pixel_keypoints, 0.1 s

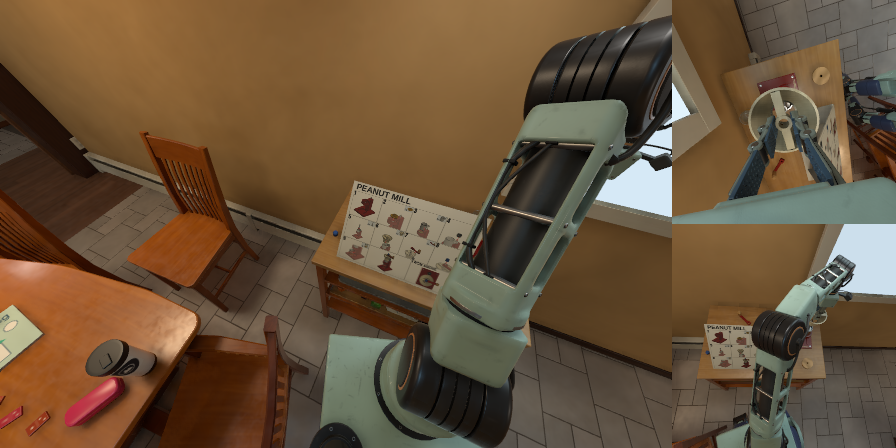R 562 -56 592, 0 62 79, -39 73 -57, 25. Base. Head 5 52. Camera 763, 0 -62 -79

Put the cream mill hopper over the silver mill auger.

R744418520705466513708479522 B500500500
